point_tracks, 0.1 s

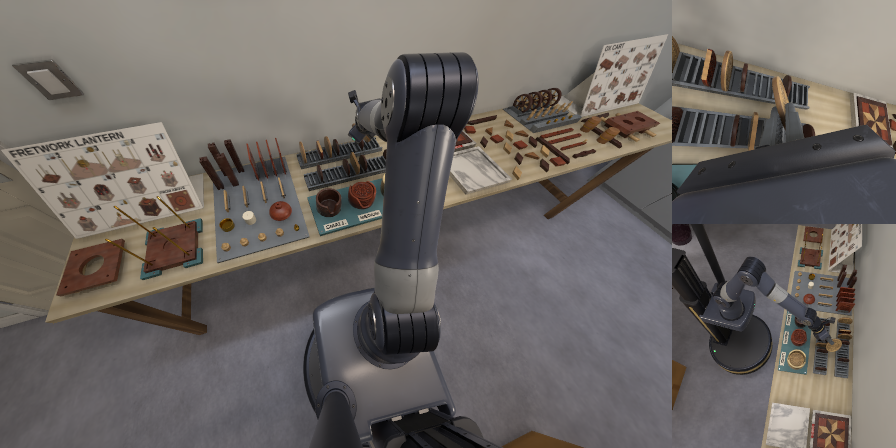R 93 -338 812, 0 -22 97, 68 -72 -16, 8. Base. Head -12 57. Camera 1486, 0 -54 -84
0: (365.0, 122.7, 0.695)
1: (357.9, 132.8, 0.814)
2: (363.3, 126.7, 0.809)
base: (0.000, 0.000, 0.000)
head: (-0.202, 1.001)

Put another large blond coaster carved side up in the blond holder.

0: (369.8, 128.8, 0.686)
1: (363.3, 135.7, 0.803)
2: (366.7, 130.7, 0.799)
